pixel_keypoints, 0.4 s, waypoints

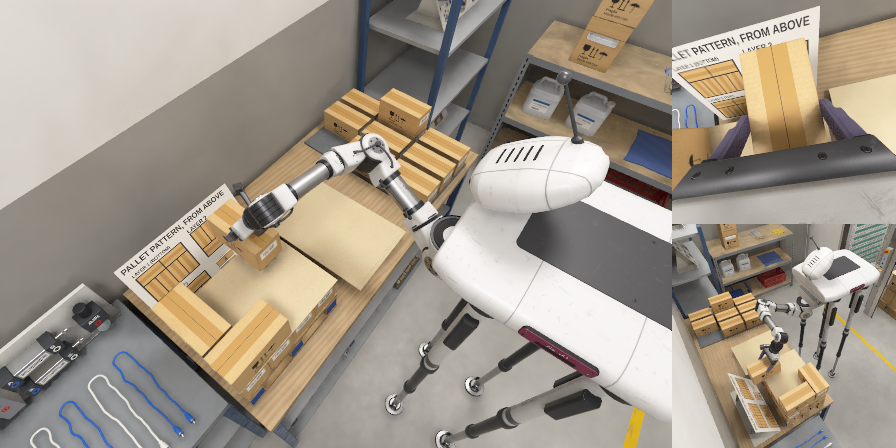R -264 5 1066, -46 16 87, 61 -66 44, 95. Base. Camera 2081, 0 -56 -83

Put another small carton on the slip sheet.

R399551423373579431403536431 B500500500
